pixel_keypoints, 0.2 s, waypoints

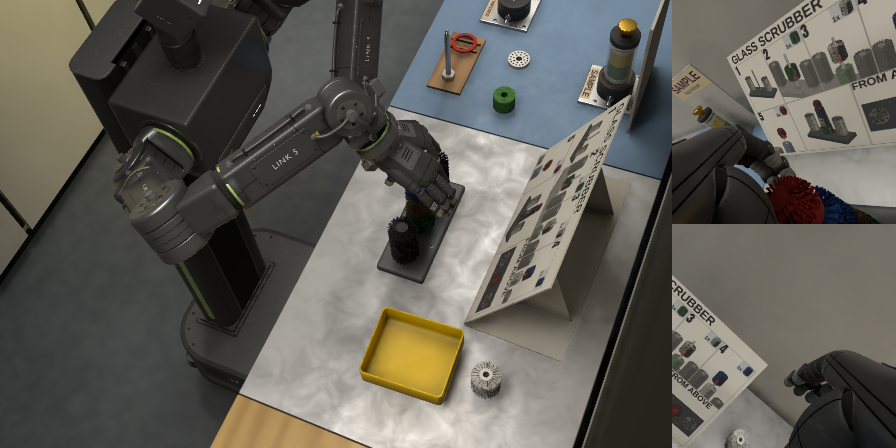R 127 -51 1340, 13 52 84, 90 30 -32, 81, tips 13 -10 103, 18 89 104, 3 90 105, -11 90 102, -24 88 86. L 146 -106 1620, 13 52 84, -96 27 -2, 34, tips 12 -15 104, 20 -62 105, 5 -62 105, -9 -36 47, -18 -35 42. Base. Camera 1555, -13 -52 -84

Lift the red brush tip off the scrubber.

R578378500 L573350499567416499587406500t503475493i498514497m500515495r500500500l500500500 B500500500
